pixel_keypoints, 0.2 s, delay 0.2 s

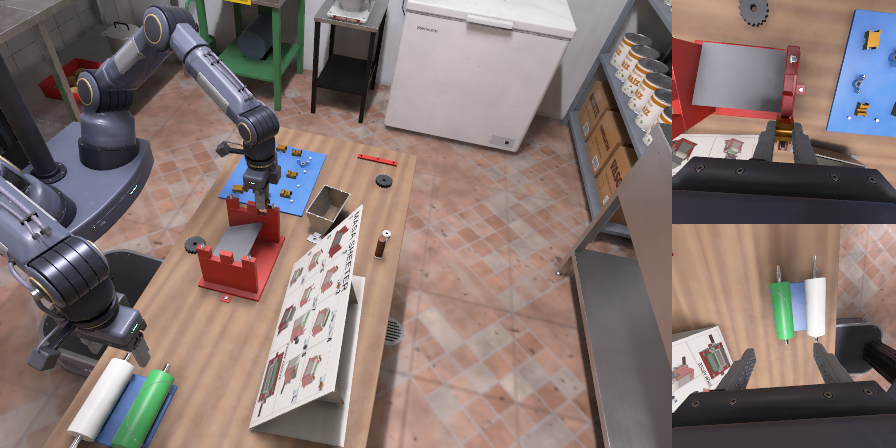R -355 210 721, -8 67 73, -97 -23 11, 75. L -184 -59 1099, -8 67 73, 22 -70 67, 20. Base. Camera 933, 8 -67 -73

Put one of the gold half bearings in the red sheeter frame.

R261631500 L424408501428458495424467508
